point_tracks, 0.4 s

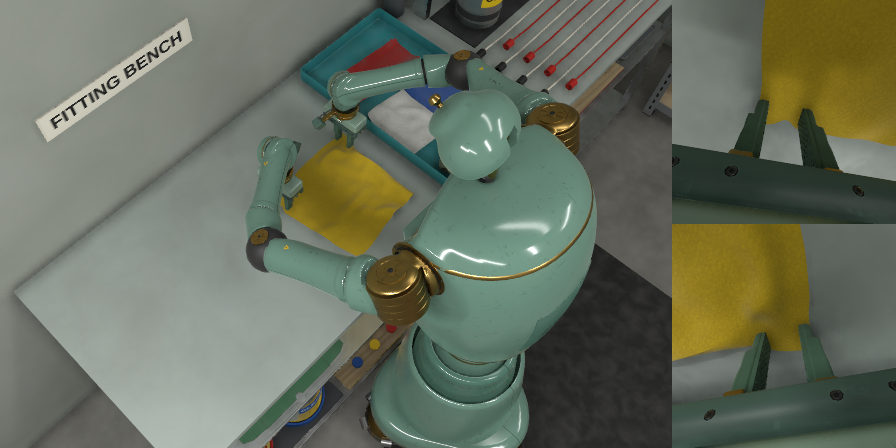R 23 -230 1920, -1 50 87, -76 -57 32, 30. L -138 -60 1823, 0 50 87, 77 55 -31, 31. Base. Camera 2330, 1 -49 -87
0: (344.2, 110.2, 1.816)
1: (350.4, 143.2, 1.912)
2: (336.3, 133.3, 1.928)
10: (278.6, 173.8, 1.719)
11: (289.1, 205.1, 1.815)
12: (274.2, 194.3, 1.831)
base: (0.000, 0.000, 0.000)

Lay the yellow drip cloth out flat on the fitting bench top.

0: (344.5, 110.6, 1.820)
1: (350.5, 143.5, 1.916)
2: (336.5, 133.6, 1.932)
10: (279.2, 174.4, 1.721)
11: (289.2, 205.3, 1.818)
12: (275.2, 195.1, 1.833)
